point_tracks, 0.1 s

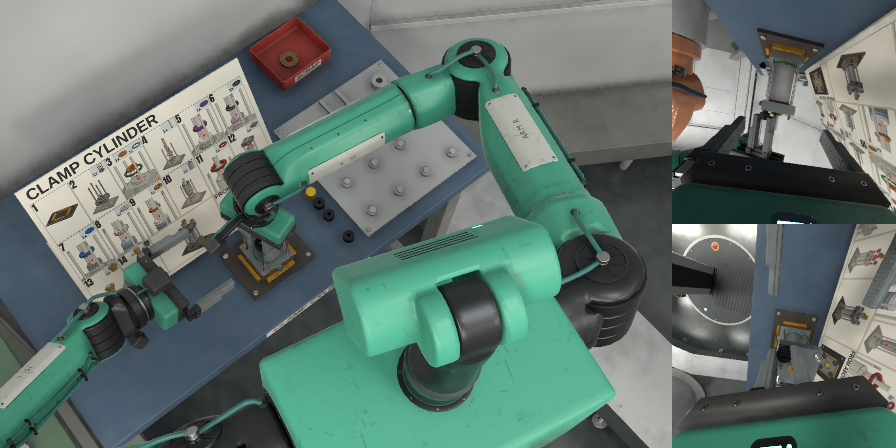R -125 29 1403, -4 43 90, -86 -48 19, 20. L -218 61 1397, 72 -50 49, -67 -68 29, 110. Base. Camera 1436, 4 -42 -91
0: (256.0, 208.8, 1.294)
1: (269.4, 246.5, 1.399)
2: (249.2, 235.0, 1.407)
10: (142.7, 299.4, 1.338)
11: (178.6, 233.1, 1.416)
12: (227.9, 287.6, 1.378)
base: (0.000, 0.000, 0.000)

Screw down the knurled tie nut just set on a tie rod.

0: (256.5, 208.8, 1.295)
1: (267.5, 245.8, 1.400)
2: (252.3, 235.9, 1.407)
10: (142.8, 299.3, 1.338)
11: (178.6, 233.0, 1.416)
12: (228.0, 287.4, 1.378)
